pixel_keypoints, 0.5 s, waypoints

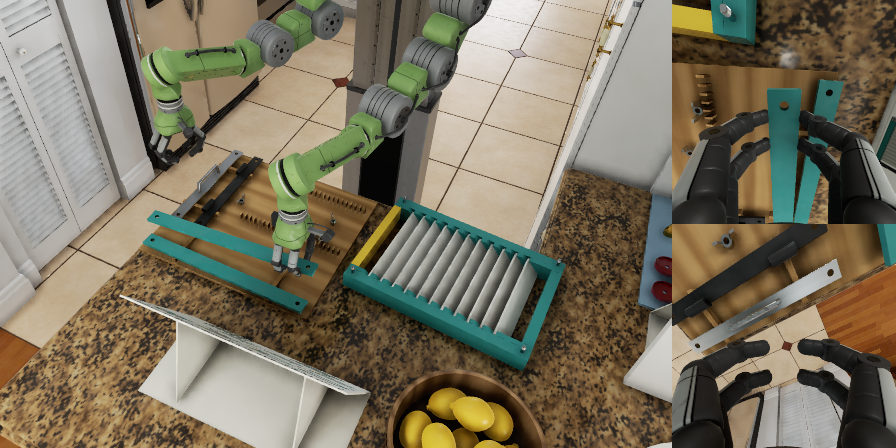R -396 -174 1454, -3 69 72, -78 43 -45, 27, tips 18 -21 130, 18 22 131, -18 22 131, -18 -21 131. L -91 85 1264, -3 69 72, -40 65 -64, 28, tips 19 21 146, 18 -22 146, -18 -22 146, -18 22 146. Base. Camera 1053, 3 -69 -72

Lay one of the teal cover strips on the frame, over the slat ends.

R338339500353393499338402501t500500500i500500500m500500500r500500500 L462486482459551487467535479t500480492i500527489m500527489r500473489 B500500500
